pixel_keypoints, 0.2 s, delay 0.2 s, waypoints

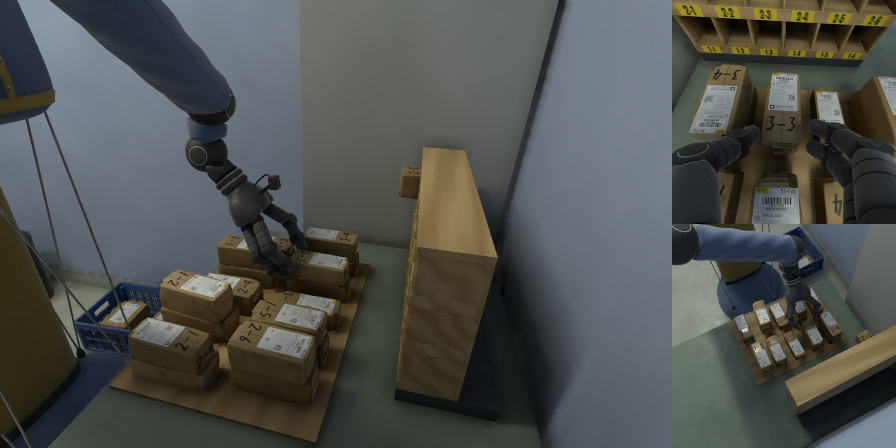R -89 64 750, 60 77 22, -25 45 -86, 61, tips 0 -43 177, 15 41 178, -15 41 178. Base. Camera 503, 2 -88 -47

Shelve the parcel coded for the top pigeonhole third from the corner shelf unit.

R424488507468537510453570504t500500500i500500500m500500500 B500500499
